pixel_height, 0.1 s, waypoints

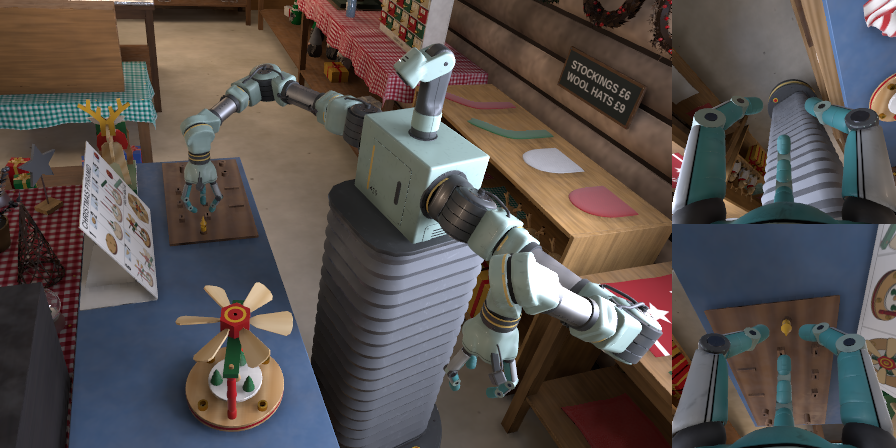R -299 943 1330, 3 100 -5, -94 5 34, 40, tips 0 -28 147, 24 14 146, -24 14 146. L 322 756 610, -2 100 0, -93 -1 -38, 55, tips 0 36 147, 31 -18 147, -30 -18 147. Base. Camera 1066, 6 59 81, 99 -10 0

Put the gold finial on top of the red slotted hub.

R202207102505500503499t500500500i500500500m499499500 L472378310499500500499t500501499i499500499m500500499 B500501500
